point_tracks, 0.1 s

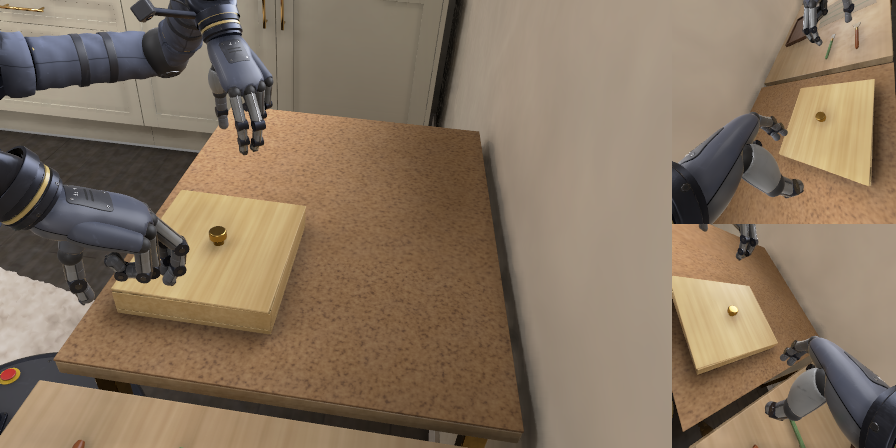R -220 60 565, -4 79 61, 89 -25 38, 67, tips 15 5 125, 23 88 126, 6 88 126, -10 40 66, -21 39 60. L -153 -140 820, -5 80 60, -56 -51 65, 73, tips 15 -3 125, 24 -90 126, 6 -91 125, -10 -40 66, -22 -39 59. Base. Camera 557, 5 -79 -61
0: (101.2, 184.3, 0.492)
1: (82.3, 291.6, 0.548)
2: (168.2, 268.0, 0.581)
3: (0.015, 0.005, 0.125)
4: (0.023, 0.088, 0.126)
5: (0.006, 0.088, 0.126)
6: (-0.010, 0.040, 0.066)
7: (-0.021, 0.039, 0.060)
10: (229.4, 53.9, 0.748)
11: (222.0, 119.6, 0.849)
12: (248.7, 144.1, 0.790)
13: (0.015, -0.003, 0.125)
14: (0.024, -0.090, 0.126)
15: (0.006, -0.091, 0.125)
16: (-0.010, -0.040, 0.066)
17: (-0.022, -0.039, 0.059)
base: (0.000, 0.000, 0.000)

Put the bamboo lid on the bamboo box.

0: (101.4, 184.4, 0.492)
1: (82.4, 291.7, 0.548)
2: (168.4, 268.1, 0.581)
4: (0.023, 0.089, 0.126)
10: (235.2, 43.1, 0.770)
11: (225.3, 108.6, 0.870)
12: (256.2, 130.6, 0.814)
